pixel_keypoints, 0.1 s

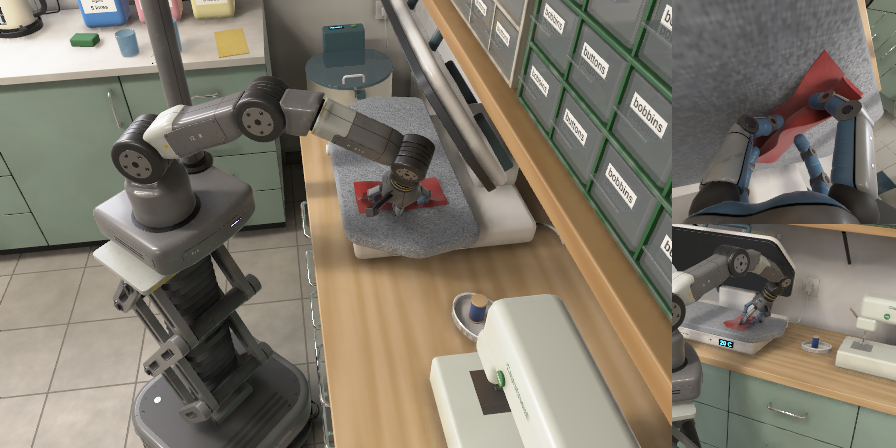R 129 -51 1215, -3 28 96, 2 -96 28, 23, tips 0 -10 123, 43 0 123, 0 26 123, -53 0 123. Camera 897, -3 -74 -67

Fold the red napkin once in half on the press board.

R567437492560483492559451494t500500500i500500500m500501500r499500500
